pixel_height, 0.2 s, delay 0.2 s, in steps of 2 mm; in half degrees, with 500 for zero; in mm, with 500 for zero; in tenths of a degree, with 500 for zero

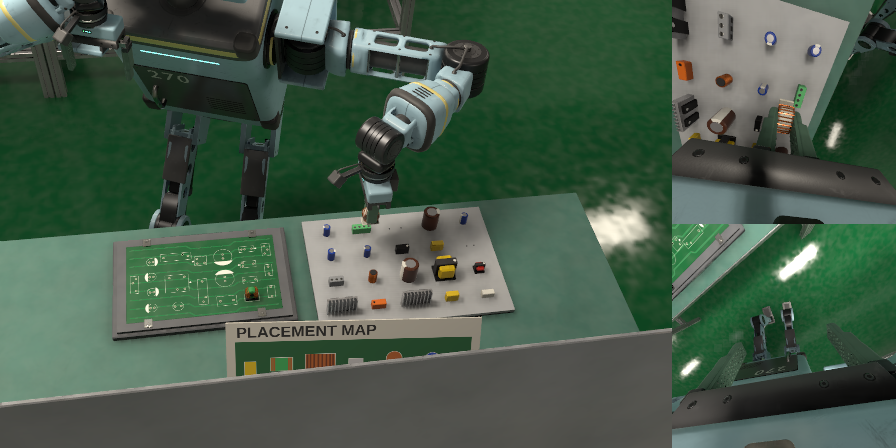R -409 1118 1334, 0 100 0, -98 0 19, 110. L 146 1315 1147, 0 100 0, -16 0 99, 17. Base. Camera 2267, 4 76 65, 100 -6 0

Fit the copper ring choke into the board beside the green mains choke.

R099067575 L321234476500500500484 B500500500
